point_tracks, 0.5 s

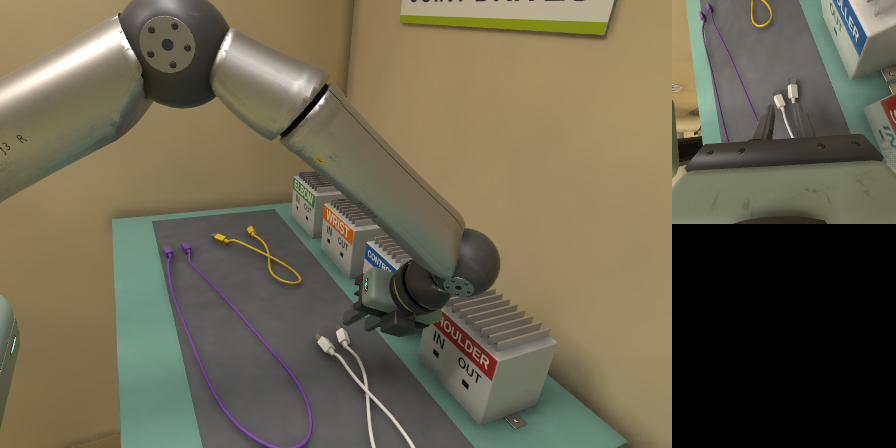R 37 144 671, -48 45 75, 87 32 37, 27. Camera 484, 8 -91 -41
0: (407.8, 292.1, 0.581)
1: (346.1, 315.1, 0.663)
2: (372.8, 322.6, 0.680)

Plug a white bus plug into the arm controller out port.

0: (401.2, 299.4, 0.616)
1: (341.2, 311.2, 0.701)
2: (365.4, 321.0, 0.718)
